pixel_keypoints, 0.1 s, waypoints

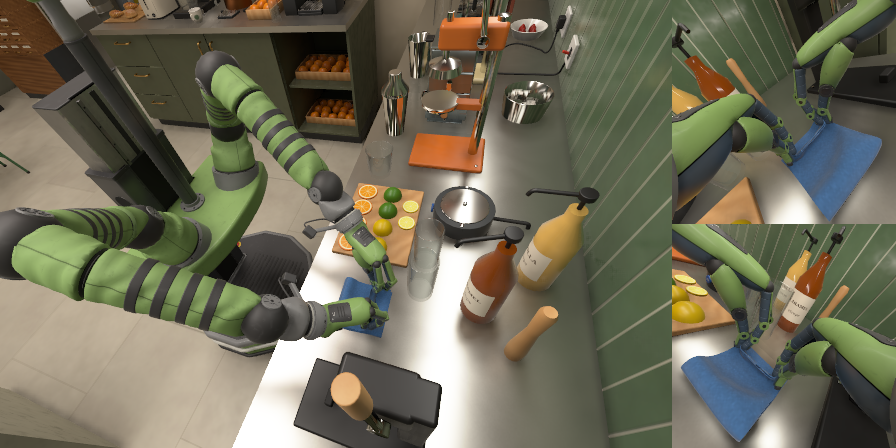R 64 212 685, 38 47 80, 91 -33 -23, 0, tips 14 35 146, 23 47 144, 7 49 144. L 92 140 737, 25 78 57, -65 -30 70, 0, tips 13 -35 146, 23 -44 145, 6 -48 144. Camera 707, -14 -62 -77

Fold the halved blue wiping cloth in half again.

R513629507528652506537648505t502516498i497489495m500495498 L532537507538590510547597503t502484498i497511494m500505497
